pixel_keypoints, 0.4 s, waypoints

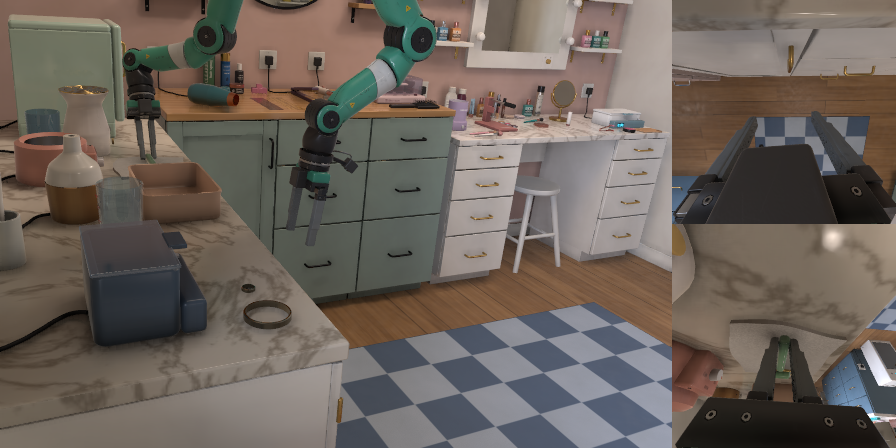R -480 -178 1591, 13 99 -9, 90 -8 42, 15. L -73 17 1291, -20 94 27, -50 -34 80, 80. Base. Camera 1349, 7 -93 -35

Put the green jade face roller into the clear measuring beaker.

R310296483306365485317367485 L475428500 B500500500
